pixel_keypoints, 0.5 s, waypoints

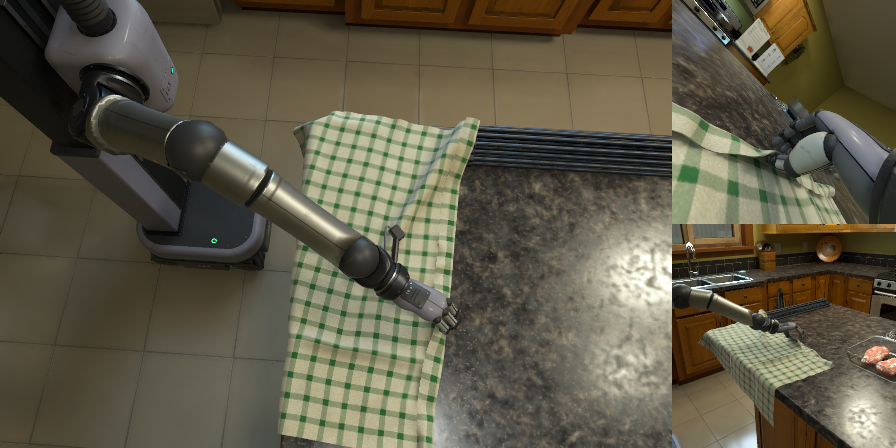R 191 162 820, 46 52 72, 70 28 -66, 10, tips 13 27 104, 17 50 105, 3 49 105, -10 47 103. Camera 1767, 0 -33 -95

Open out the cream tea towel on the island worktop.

R583591500600631496610638505t500508501i500491500m500490500r500491500
